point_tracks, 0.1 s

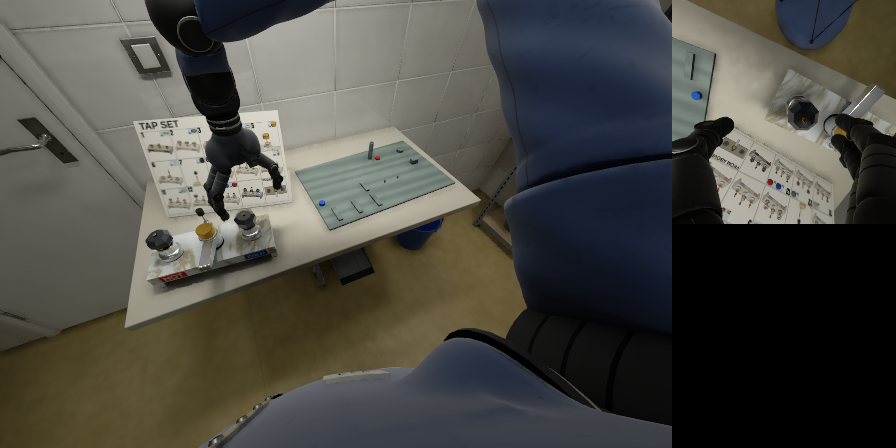R -219 -72 588, -2 65 76, -74 49 -45, 133, tips 0 -78 177, 15 78 178, -15 78 179. Base. Camera 591, 0 -64 -77
0: (234.9, 153.3, 0.497)
1: (275.1, 182.4, 0.623)
2: (220.1, 208.9, 0.554)
3: (0.000, -0.078, 0.177)
4: (0.015, 0.078, 0.178)
5: (-0.015, 0.078, 0.179)
base: (0.000, 0.000, 0.000)

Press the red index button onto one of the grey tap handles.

0: (258.1, 146.1, 0.530)
1: (288.9, 175.6, 0.654)
2: (245.3, 198.7, 0.588)
3: (0.000, -0.072, 0.177)
4: (0.015, 0.067, 0.178)
5: (-0.015, 0.067, 0.179)
